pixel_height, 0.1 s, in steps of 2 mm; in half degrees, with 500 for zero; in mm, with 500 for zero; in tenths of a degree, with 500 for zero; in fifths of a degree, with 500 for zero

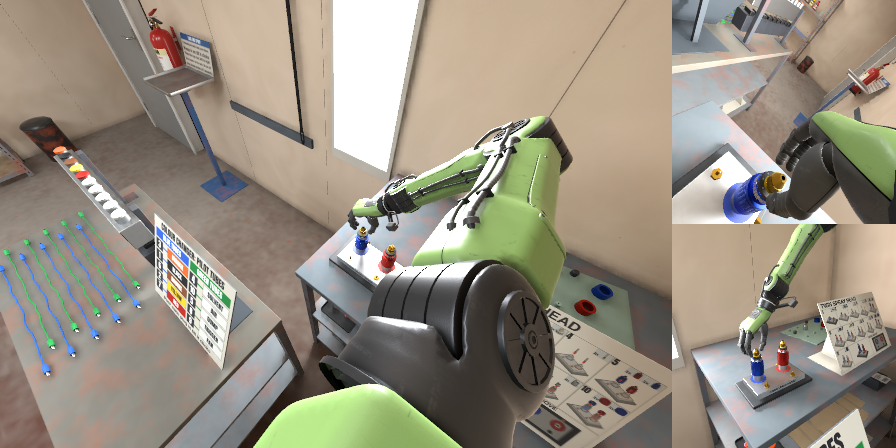R 87 656 534, 2 100 8, -87 -2 49, 35, tips 15 21 124, 23 71 125, 6 72 125, -10 40 64. Base. Head -52 50. Camera 1646, 0 77 64, 100 0 0

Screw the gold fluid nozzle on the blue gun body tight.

R362227495t500500500i500500501m500500500r500501502 B500500500
